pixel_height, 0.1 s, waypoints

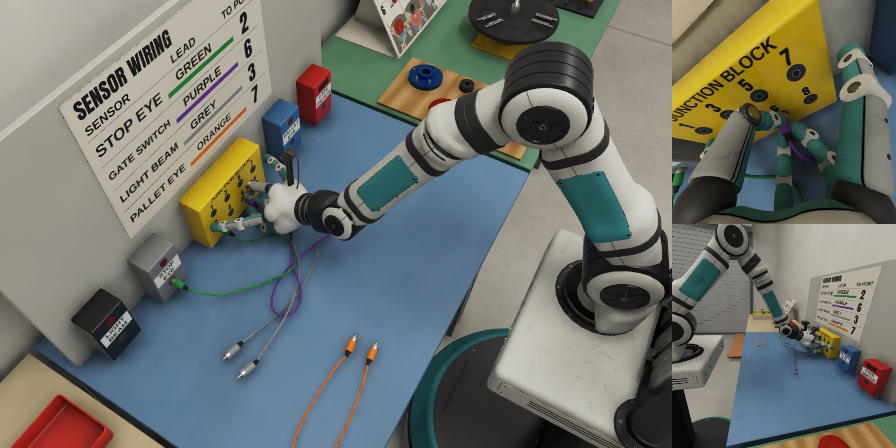R -176 909 696, -76 45 47, 43 89 -17, 10, tips 0 -10 143, 90 -29 145, 9 11 145, -9 12 146, -95 -30 143. Base. Camera 958, -1 82 58, 100 1 0

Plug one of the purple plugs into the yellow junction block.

R251201046501502499490t500509494i499501500m493490494r507489493l505500502 B500500500
